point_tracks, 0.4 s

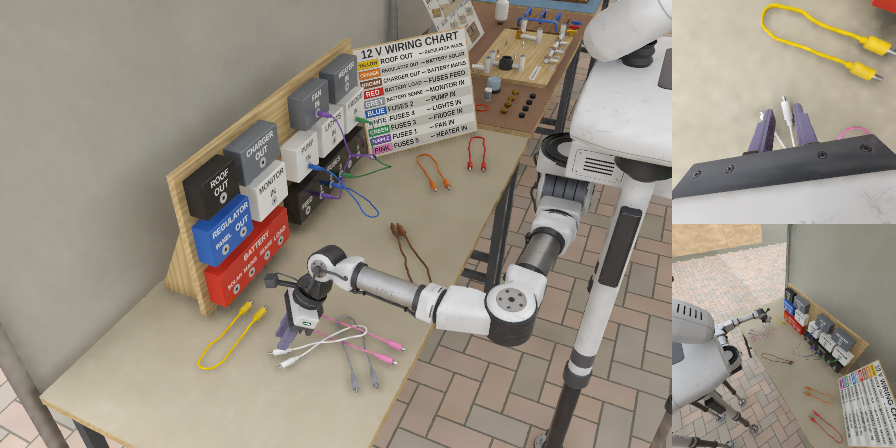R -117 250 1327, -45 76 47, -18 -59 79, 26. Base. Camera 1051, -4 -79 -61
0: (304.7, 298.9, 1.271)
1: (282.7, 345.4, 1.309)
2: (280.4, 329.7, 1.345)
base: (0.000, 0.000, 0.000)

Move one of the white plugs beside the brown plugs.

0: (304.5, 300.9, 1.275)
1: (282.0, 347.3, 1.312)
2: (279.6, 331.6, 1.348)
